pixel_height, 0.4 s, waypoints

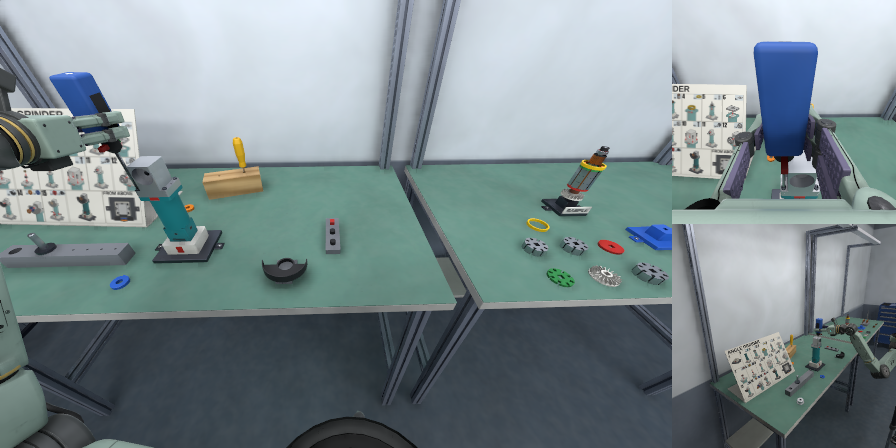R -437 142 470, -3 17 98, 100 1 3, 41. Base. Head 9 39. Camera 482, 0 63 78, 100 0 0

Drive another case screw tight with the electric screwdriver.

R106131327497500499491 B500500500
